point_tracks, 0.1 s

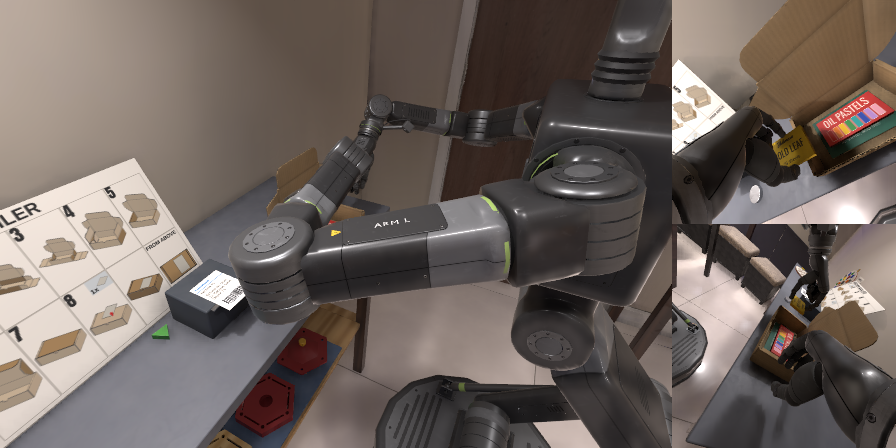R 64 -104 1012, -8 89 44, -49 35 -80, 29, tips 15 25 124, 21 69 125, 4 69 125, -13 70 122, -27 72 109. L -65 16 814, -1 84 54, 88 27 -40, 33, tips 16 -14 125, 15 -77 125, 6 -45 63, -10 -43 56, -22 -42 51. Base. Camera 1364, 1 -84 -55
0: (362.7, 143.3, 0.959)
1: (361.5, 183.5, 1.032)
2: (353.8, 188.1, 0.993)
3: (0.015, 0.025, 0.124)
4: (0.021, 0.069, 0.125)
5: (0.004, 0.069, 0.125)
6: (-0.013, 0.070, 0.122)
7: (-0.027, 0.072, 0.109)
10: (304.1, 182.0, 0.748)
11: (316.1, 233.3, 0.803)
12: (296.4, 226.9, 0.824)
13: (0.016, -0.014, 0.125)
14: (0.015, -0.077, 0.125)
15: (0.006, -0.045, 0.063)
16: (-0.010, -0.043, 0.056)
17: (-0.022, -0.042, 0.051)
base: (0.000, 0.000, 0.000)

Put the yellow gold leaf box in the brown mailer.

0: (362.7, 143.1, 0.959)
1: (361.5, 183.2, 1.032)
2: (353.8, 187.9, 0.993)
10: (312.0, 175.3, 0.785)
11: (320.2, 223.8, 0.843)
12: (306.5, 219.5, 0.858)
13: (0.017, -0.032, 0.122)
14: (0.016, -0.059, 0.122)
17: (-0.021, -0.042, 0.051)
